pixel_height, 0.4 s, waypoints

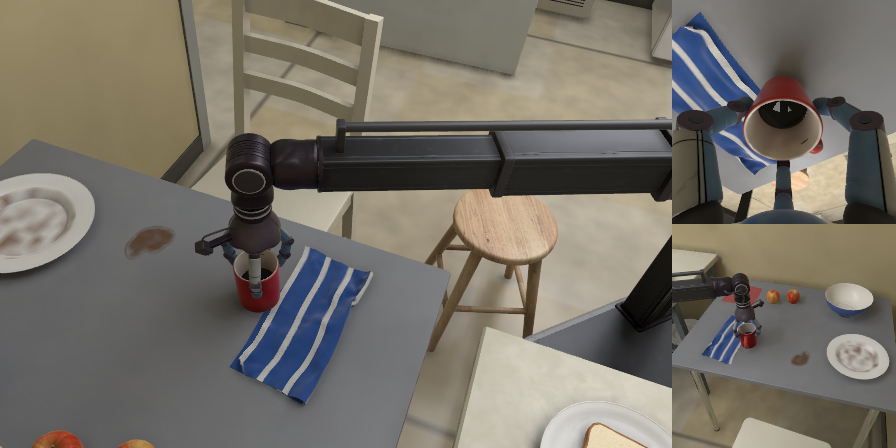R -99 819 639, 0 100 0, -7 0 100, 71, tips 0 -46 146, 37 22 146, -37 20 146. Camera 897, 4 73 68, 100 -5 0

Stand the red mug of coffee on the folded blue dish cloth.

R255258109500500500485t500517496i477489494m524486492
